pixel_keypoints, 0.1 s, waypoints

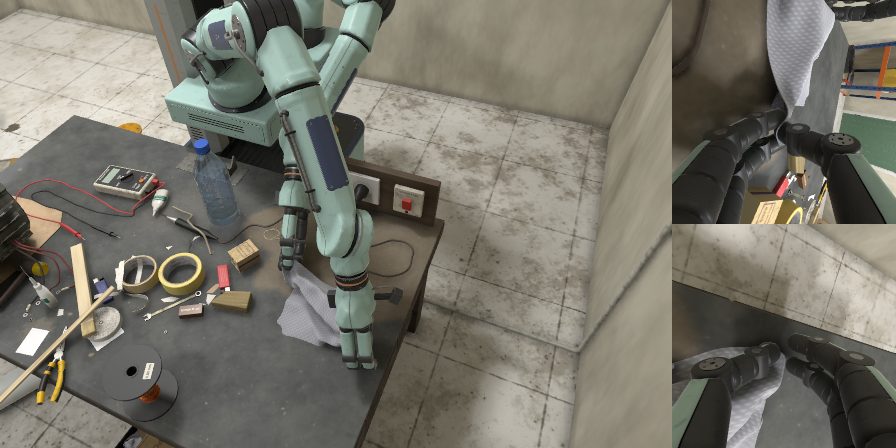R 56 253 940, 15 86 49, -19 52 -84, 6, tips 0 -16 177, 15 13 178, -15 13 178. L -104 82 1071, -10 99 -5, -8 -6 -99, 0, tips 0 0 174, 15 -6 178, -15 -7 179. Camera 1305, -4 -66 -75

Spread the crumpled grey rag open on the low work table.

R508653471518718470517731475t500502499i500500500m500500500 L454490487447571483448571483t500475484i500523488m500525487
